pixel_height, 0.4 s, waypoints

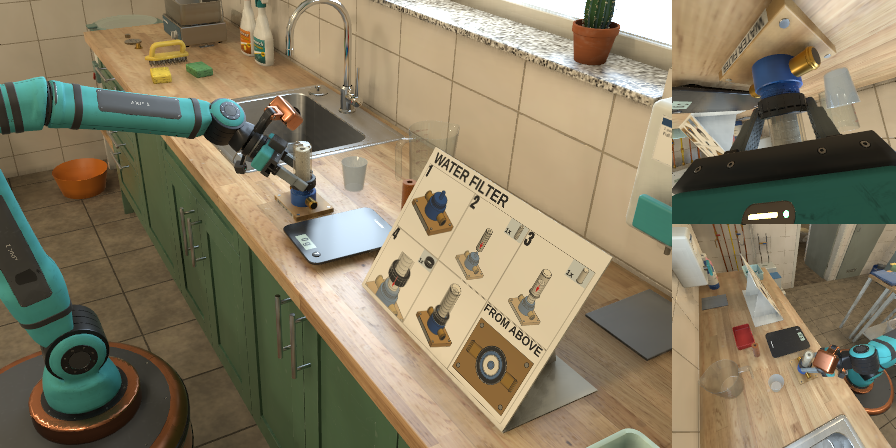R -71 700 1419, 81 57 -12, 14 0 99, 58. Base. Camera 771, 0 50 87, 100 0 0

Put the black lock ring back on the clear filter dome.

R303178071500535499490 B500500500
